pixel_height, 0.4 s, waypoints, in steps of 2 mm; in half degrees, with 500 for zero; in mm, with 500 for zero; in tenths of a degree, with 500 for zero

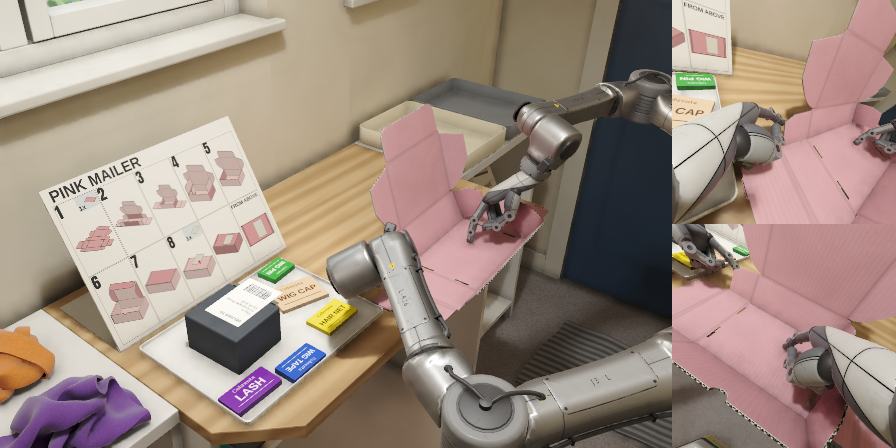R 355 764 1189, 6 93 -37, -86 24 45, 0, tips 27 86 102, 31 118 131, 5 43 70, -11 41 63. L 118 753 1041, 72 59 37, 58 -21 -79, 0, tips 27 -85 102, 31 -119 131, 5 -43 69, -10 -40 63. Base. Camera 1591, 0 52 85, 100 0 0

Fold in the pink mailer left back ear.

R503238413500500500500t500500500i500501500m501500499r500500500 L400273418500499500500t500500500i500501500m500500500r500500500 B500500500
